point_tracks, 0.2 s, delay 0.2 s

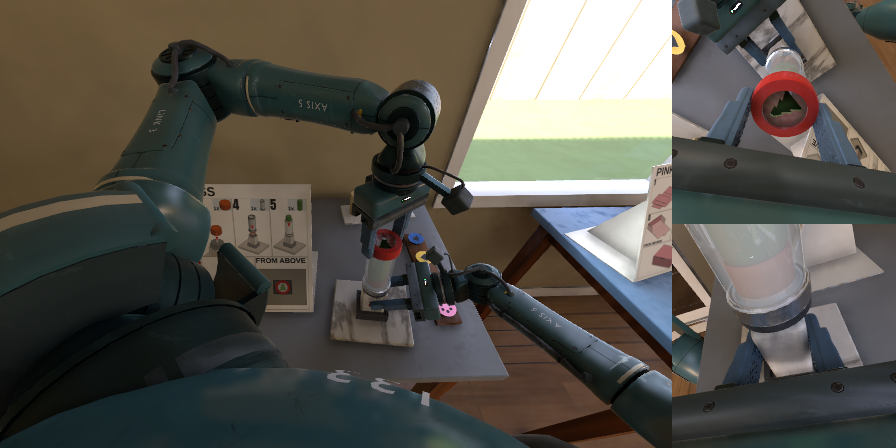R 87 155 515, -94 19 29, 9 -67 74, 40. L 81 31 406, 0 74 68, -83 38 -42, 59. Base. Head 43 42. Camera 537, 0 -74 -67
0: (432.7, 287.6, 0.480)
1: (375.1, 306.4, 0.493)
2: (374.3, 282.0, 0.537)
10: (394.1, 181.3, 0.325)
11: (364.4, 250.5, 0.390)
12: (398.3, 231.8, 0.423)
base: (0.000, 0.000, 0.000)
head: (0.749, 0.734)

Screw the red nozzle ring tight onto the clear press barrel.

0: (432.3, 288.3, 0.481)
1: (374.9, 305.7, 0.497)
2: (374.2, 283.8, 0.537)
10: (395.1, 182.2, 0.325)
11: (362.4, 237.9, 0.413)
12: (404.9, 246.2, 0.398)
head: (0.748, 0.734)
